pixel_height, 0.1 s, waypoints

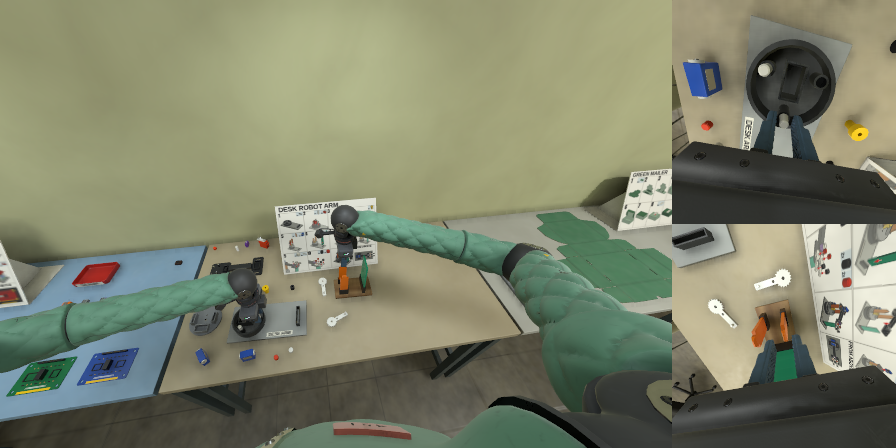R 28 679 516, 0 100 0, -10 0 99, 24. L -274 788 355, 0 100 0, -10 0 99, 21. Base. Camera 843, 0 69 72, 100 0 0

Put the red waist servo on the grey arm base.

R342259164 L257314056500500500501 B500500500
